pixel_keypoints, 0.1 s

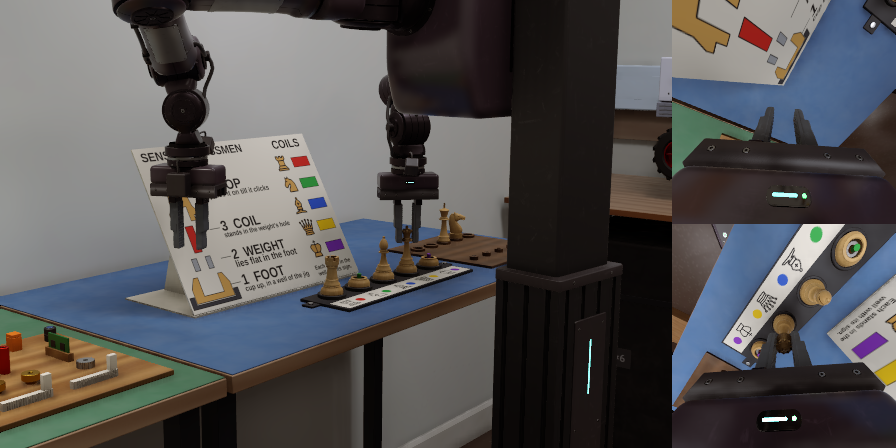R 135 23 1858, 0 98 18, -100 2 -9, 20. L -232 27 1548, 0 98 18, 96 5 -29, 28. Base. Camera 429, 0 -98 -18

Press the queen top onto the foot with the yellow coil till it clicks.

R570424500584517501556519500 L352412500368525500341522500 B500500500
